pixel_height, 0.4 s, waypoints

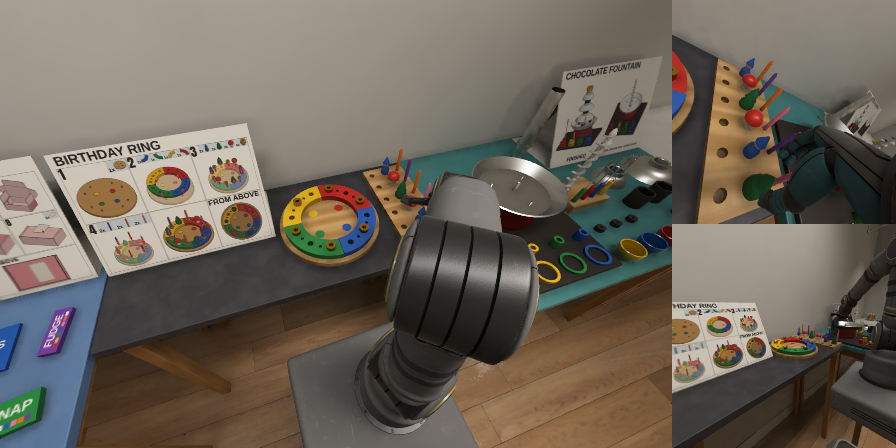R 245 519 439, 0 100 0, 47 0 88, 45, tips 13 11 105, 18 67 105, 4 68 105. Base. Camera 616, 0 78 63, 100 0 0

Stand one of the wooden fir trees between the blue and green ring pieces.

R428233032500501500500t500500500i500500500m500500500 B500500500
